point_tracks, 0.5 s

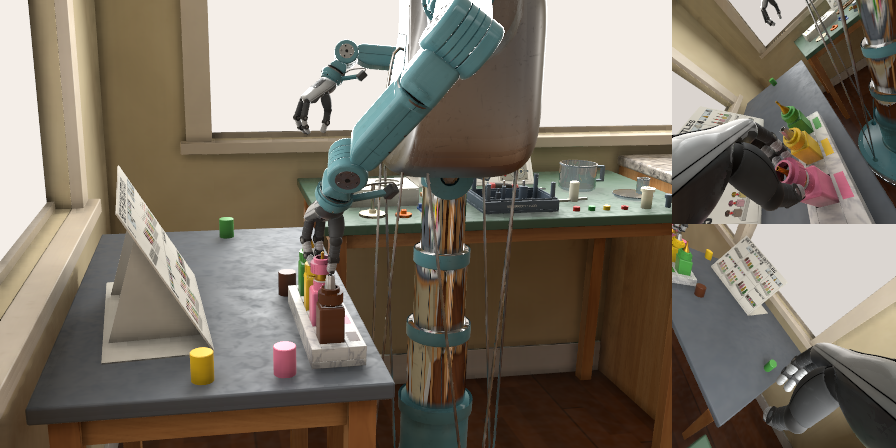R -58 -261 2120, -1 97 26, -87 12 -48, 35, tips 16 22 124, 21 72 126, 4 72 125. L -22 68 1400, -1 96 26, 50 23 -84, 35, tips 15 -20 125, 21 -70 125, 4 -71 126. Base. Camera 588, 1 -96 -26
0: (314.1, 82.9, 2.089)
1: (322.8, 126.8, 2.133)
2: (305.0, 128.0, 2.107)
3: (0.016, 0.022, 0.124)
4: (0.021, 0.072, 0.126)
5: (0.004, 0.072, 0.125)
10: (323.5, 195.7, 1.368)
11: (330.3, 264.8, 1.377)
12: (315.7, 256.4, 1.423)
13: (0.015, -0.020, 0.125)
14: (0.021, -0.070, 0.125)
15: (0.004, -0.071, 0.126)
base: (0.000, 0.000, 0.000)

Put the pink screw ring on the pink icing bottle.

0: (314.1, 82.9, 2.089)
1: (322.8, 126.8, 2.133)
2: (304.9, 128.0, 2.107)
3: (0.016, 0.021, 0.124)
10: (323.6, 198.6, 1.371)
11: (328.3, 266.4, 1.386)
12: (317.7, 260.3, 1.419)
13: (0.016, -0.040, 0.120)
14: (0.020, -0.060, 0.123)
15: (0.005, -0.061, 0.123)
